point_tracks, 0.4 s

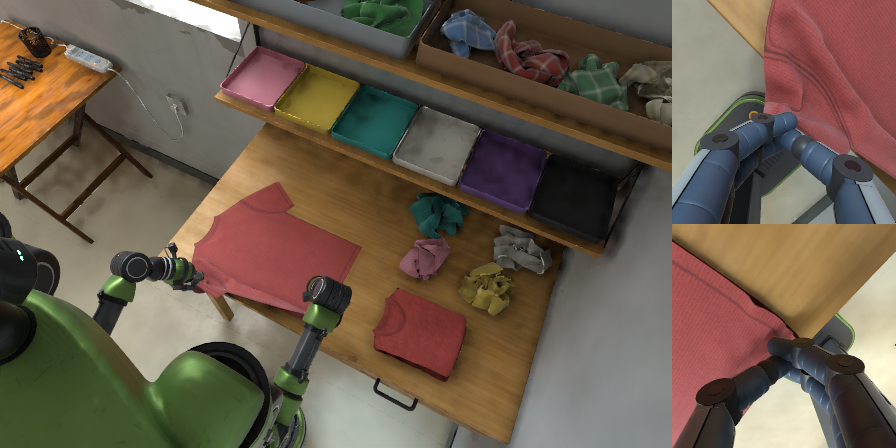R -55 258 1222, -11 64 76, 30 75 -59, 0, tips 0 2 143, 12 -4 144, -12 3 148. L -416 171 1254, 6 38 92, 97 -23 4, 0, tips 0 1 145, 12 2 145, -12 -7 148. Base. Camera 2017, 1 -50 -86
0: (318.9, 292.0, 1.131)
1: (314.7, 311.0, 1.228)
2: (316.6, 317.1, 1.216)
3: (0.000, 0.002, 0.143)
4: (0.012, -0.004, 0.144)
5: (-0.012, 0.003, 0.148)
10: (175.5, 270.4, 1.143)
11: (195.3, 281.0, 1.254)
12: (188.5, 282.6, 1.253)
13: (0.000, 0.001, 0.145)
14: (0.012, 0.002, 0.145)
15: (-0.012, -0.007, 0.148)
base: (0.000, 0.000, 0.000)

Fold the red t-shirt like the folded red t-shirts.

0: (322.9, 285.2, 1.144)
1: (316.3, 308.2, 1.233)
2: (318.3, 314.0, 1.220)
3: (0.000, 0.027, 0.125)
4: (0.012, -0.021, 0.133)
5: (-0.012, -0.023, 0.131)
10: (185.8, 246.9, 1.151)
11: (201.2, 264.4, 1.257)
12: (194.3, 266.1, 1.254)
13: (0.000, -0.028, 0.124)
14: (0.012, 0.020, 0.132)
15: (-0.012, 0.022, 0.132)
